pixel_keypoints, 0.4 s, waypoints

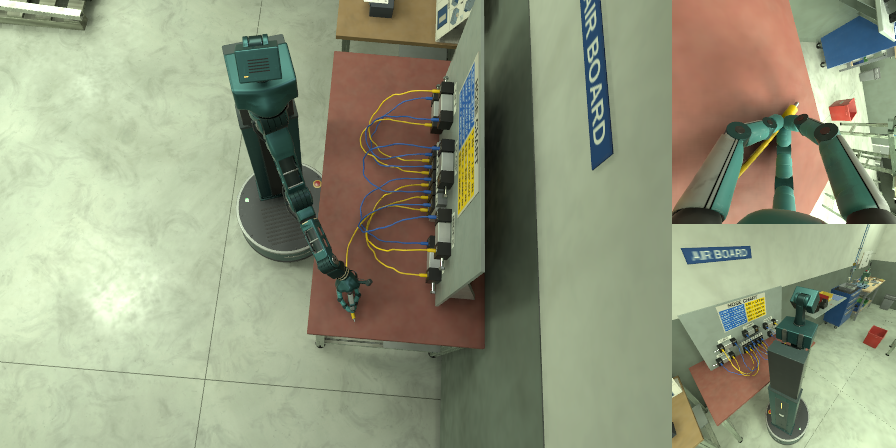R 61 332 2104, 16 91 37, -76 36 -54, 2, tips 0 -9 153, 7 4 153, -9 5 154. Base. Camera 2122, 3 -30 -95

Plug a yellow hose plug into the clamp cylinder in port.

R510582499516621498513623501t500508496i492495496m511494494 B500500500
